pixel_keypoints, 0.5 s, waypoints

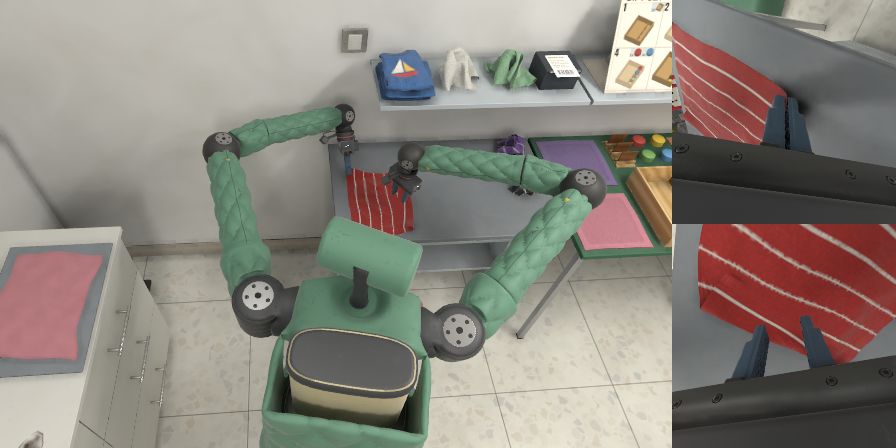R 224 -101 1739, -7 55 83, -69 -64 36, 36. L 47 -200 1876, 10 94 32, -9 -31 95, 2. Base. Camera 2120, 3 -61 -79

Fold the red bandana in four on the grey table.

R551438482554476484536463482 L508373498511418503512421497 B500500500
